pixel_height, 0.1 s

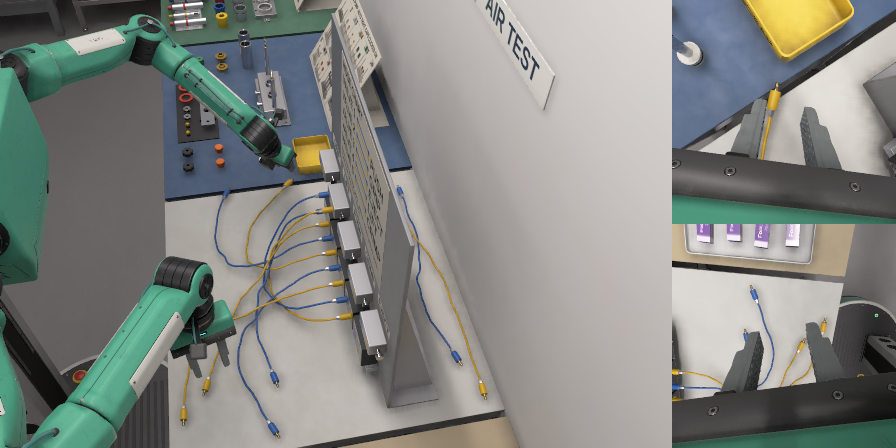R -219 1021 555, 8 99 -15, -90 1 -44, 40. L -140 1252 1301, 25 89 39, 85 0 -52, 33. Base. Camera 1355, 0 76 65, 100 0 0

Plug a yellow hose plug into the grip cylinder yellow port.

R210363334 L284169076501497500500 B500500500
